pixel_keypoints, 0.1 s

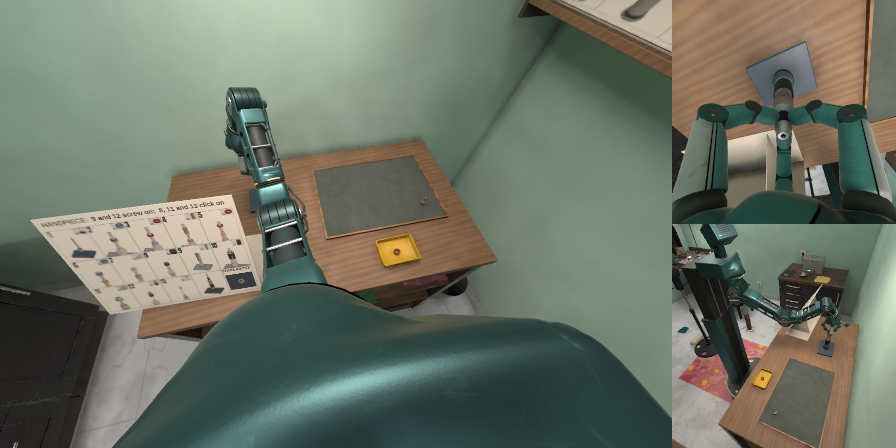R -251 -176 706, 0 52 86, 79 52 -32, 13, tips 0 -15 136, 13 7 136, -13 7 136. Base. Camera 1493, 0 -52 -86

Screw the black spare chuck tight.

R406366497418412496421417500t500502498i496497497m505497498 B500500500
